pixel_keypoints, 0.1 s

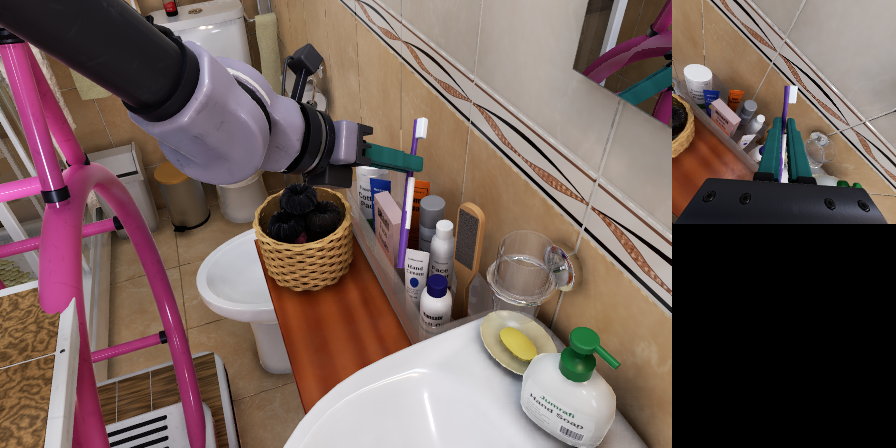R 83 -70 602, 75 7 66, 66 2 -75, 7. Camera 671, -8 -75 -65

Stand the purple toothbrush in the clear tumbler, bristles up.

R505366466587383448599383453
